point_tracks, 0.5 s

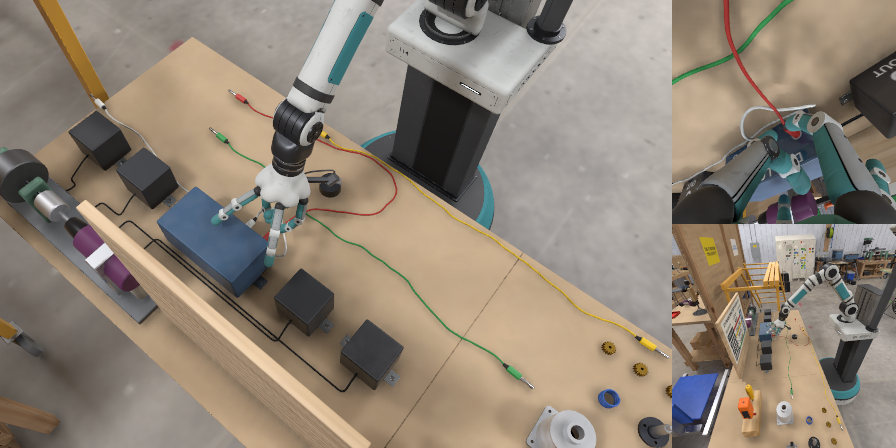R -126 -1 1074, -25 70 67, -58 45 -68, 158, tips 0 28 99, 16 -5 146, 69 95 129, -69 95 130, -16 -5 146. Base. Camera 1008, 1 -48 -88
0: (283.7, 177.9, 0.994)
1: (300.3, 203.8, 1.135)
2: (242.5, 243.1, 1.014)
3: (0.000, 0.028, 0.099)
4: (0.016, -0.005, 0.146)
5: (0.069, 0.095, 0.129)
6: (-0.069, 0.095, 0.130)
7: (-0.016, -0.005, 0.146)
base: (0.000, 0.000, 0.000)

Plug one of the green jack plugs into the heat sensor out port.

0: (321.8, 175.7, 0.975)
1: (329.8, 200.4, 1.118)
2: (293.2, 250.2, 0.987)
3: (0.000, 0.028, 0.098)
4: (0.016, -0.005, 0.147)
6: (-0.069, 0.094, 0.129)
